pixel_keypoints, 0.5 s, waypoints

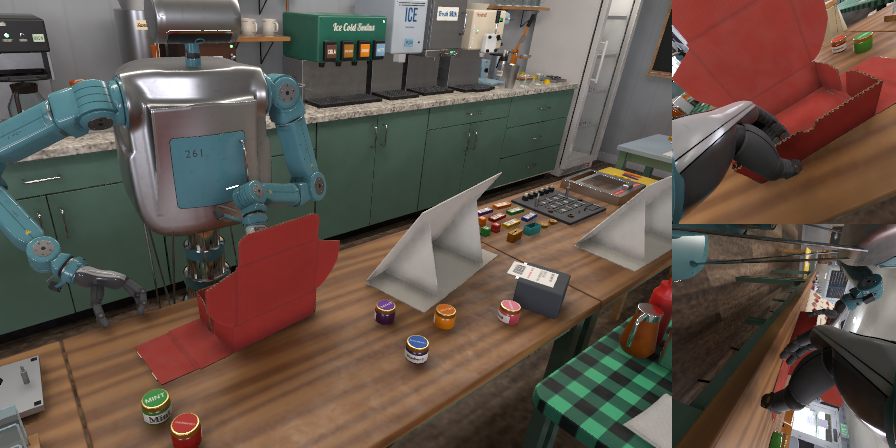R -494 212 1077, 47 85 -24, 80 -29 53, 61, tips 15 9 125, 21 84 125, 5 84 125. L -209 143 1191, -20 95 23, -66 -30 69, 32, tips 15 -23 125, 21 -70 125, 4 -70 125. Base. Camera 706, 4 -90 -44

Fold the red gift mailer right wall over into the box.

R270567500268646498307624502t500500500i500500500m500500500 L426515500415578495422585505t500491500i500510500m500510500 B501500500
